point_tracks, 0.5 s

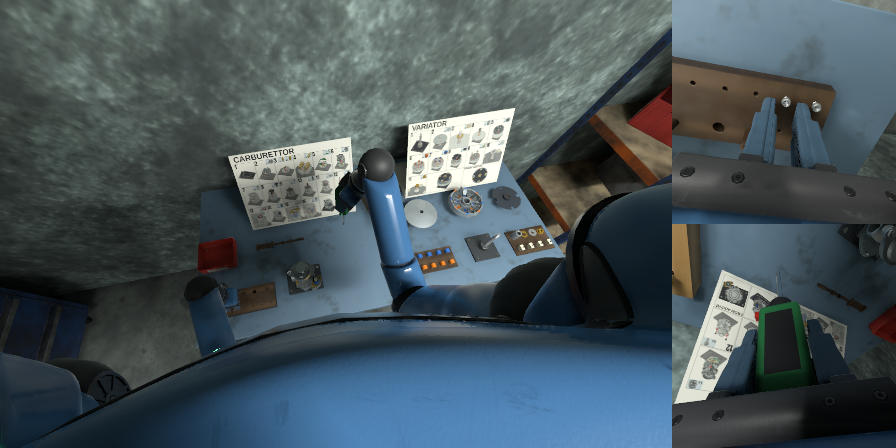R 28 -64 756, -25 26 93, -62 70 -36, 46. L -342 270 859, 0 46 89, -98 19 -9, 19. Base. Camera 930, 0 -46 -89
0: (358.7, 184.7, 0.644)
1: (351.4, 193.6, 0.768)
2: (337.8, 208.7, 0.744)
10: (217.1, 297.2, 0.753)
11: (225.8, 305.9, 0.858)
12: (237.8, 303.3, 0.861)
base: (0.000, 0.000, 0.000)

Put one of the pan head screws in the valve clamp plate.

0: (358.8, 184.6, 0.643)
1: (350.1, 195.0, 0.764)
2: (339.3, 206.9, 0.746)
10: (217.8, 297.5, 0.757)
11: (229.2, 305.4, 0.863)
12: (235.4, 304.1, 0.865)
